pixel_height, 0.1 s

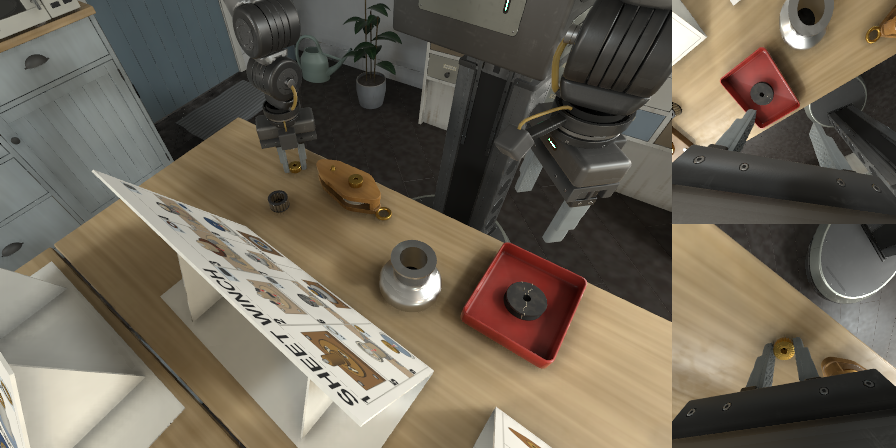R -133 532 603, 0 100 0, 98 0 18, 27. L 233 373 314, 0 100 1, -9 -1 100, 76. Base. Camera 546, -6 78 63, 100 8 0

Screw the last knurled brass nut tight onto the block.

R293162018500492500473 L539206173 B500500500
